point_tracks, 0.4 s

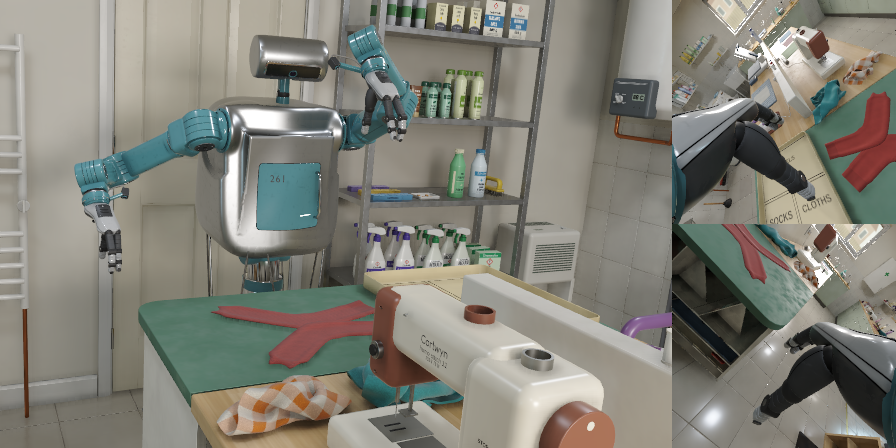R -549 89 1716, -8 97 21, 54 22 -81, 96, tips 15 -12 123, 21 106 124, 4 106 125. L 99 -207 1601, -7 97 21, -54 -22 81, 96, tips 15 12 123, 21 -106 124, 4 -106 125. Base. Camera 1417, 7 -97 -21
0: (108.3, 211.1, 1.690)
1: (101.4, 253.6, 1.763)
2: (114.8, 266.1, 1.669)
3: (0.015, -0.012, 0.123)
4: (0.021, 0.106, 0.124)
5: (0.004, 0.106, 0.125)
10: (383.6, 77.0, 1.576)
11: (364.1, 128.4, 1.648)
12: (394.5, 134.1, 1.554)
13: (0.015, 0.012, 0.123)
14: (0.021, -0.106, 0.124)
15: (0.004, -0.106, 0.125)
base: (0.000, 0.000, 0.000)

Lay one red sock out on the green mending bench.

0: (108.3, 211.1, 1.690)
1: (101.4, 253.5, 1.763)
2: (114.8, 266.1, 1.669)
10: (383.6, 76.9, 1.576)
11: (364.1, 128.3, 1.648)
12: (394.5, 134.1, 1.554)
base: (0.015, -0.023, -0.014)
